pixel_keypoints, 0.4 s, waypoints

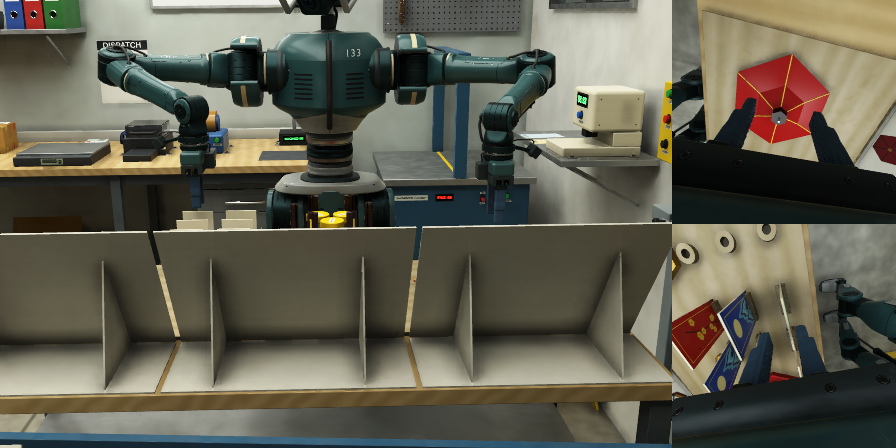R -318 -54 1696, 2 96 28, -2 -28 96, 28. L 349 -25 1614, 1 96 28, 1 28 -96, 62. Base. Camera 597, -1 -96 -28

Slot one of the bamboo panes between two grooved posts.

R358410506359490505363482505 L660401500661489500653474500 B500500500
